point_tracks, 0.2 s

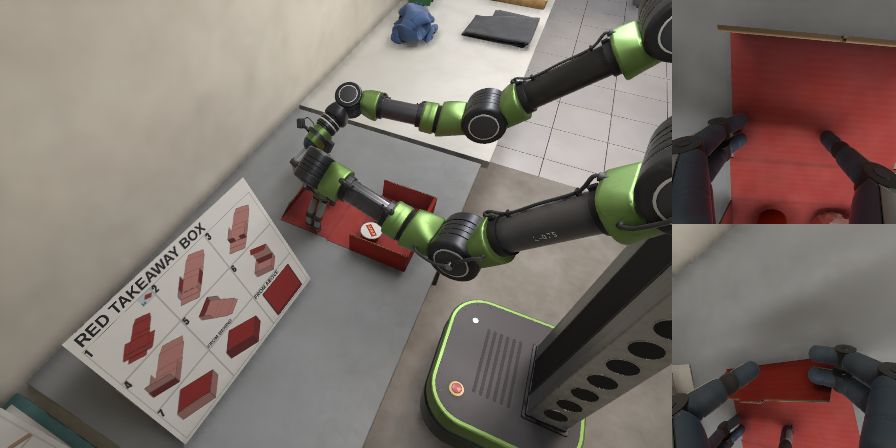R -93 -149 1170, -41 68 61, 55 -35 76, 47, tips 0 -33 130, 12 32 131, -12 31 130. L -32 -30 1108, -9 62 78, 47 -66 58, 80, tips 0 49 146, 12 -48 147, -12 -48 147. Base. Camera 847, 0 -65 -76
0: (318.4, 136.3, 1.097)
1: (294.7, 173.5, 1.145)
2: (309.1, 167.6, 1.196)
3: (0.000, -0.033, 0.130)
4: (0.012, 0.032, 0.131)
5: (-0.012, 0.031, 0.130)
10: (326.6, 180.9, 1.015)
11: (331.9, 200.2, 1.137)
12: (313.8, 224.3, 1.079)
13: (0.000, 0.049, 0.146)
14: (0.012, -0.048, 0.147)
15: (-0.012, -0.048, 0.147)
base: (0.000, 0.000, 0.000)

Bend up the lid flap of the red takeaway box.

0: (308.7, 139.2, 1.126)
1: (284.5, 173.4, 1.178)
2: (300.6, 168.7, 1.227)
4: (0.012, 0.032, 0.130)
5: (-0.012, 0.032, 0.130)
10: (326.7, 179.9, 1.011)
11: (331.9, 199.5, 1.133)
12: (313.9, 223.8, 1.075)
13: (0.000, 0.050, 0.147)
15: (-0.012, -0.046, 0.148)
